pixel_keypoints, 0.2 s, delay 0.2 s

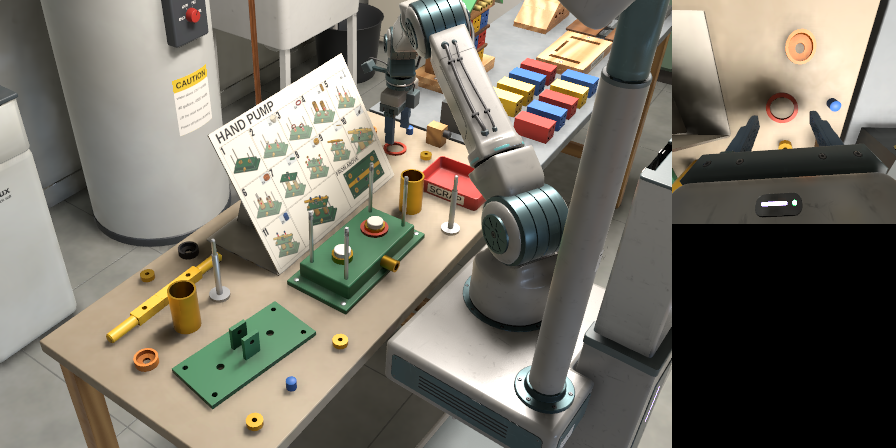R 146 -222 1773, 0 79 61, 49 -53 69, 72. Base. Camera 965, 0 -79 -61

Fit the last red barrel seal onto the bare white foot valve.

R561296502551376504567352501 B500500500
